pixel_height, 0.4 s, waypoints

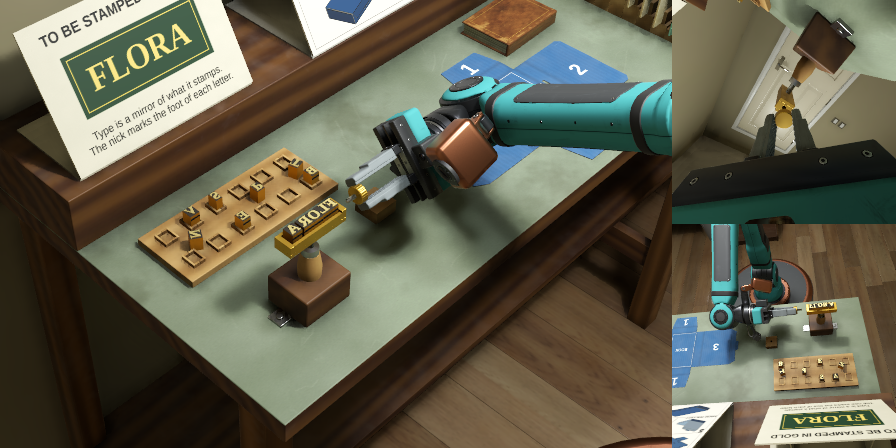R 64 933 1028, -70 -1 -72, 49 72 -48, 23. Base. Camera 1059, 2 69 72, 100 -3 0

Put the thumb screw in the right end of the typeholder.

R356194126499499499477 B500500500
